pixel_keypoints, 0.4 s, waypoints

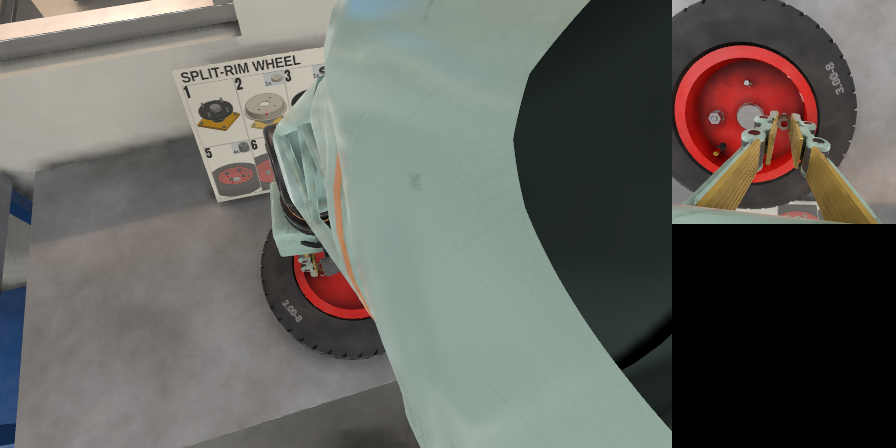R -27 75 679, -1 42 91, -99 11 -6, 18. Base. Camera 1575, 1 -42 -91

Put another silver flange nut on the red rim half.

R483528535493561529478564530 B500500500
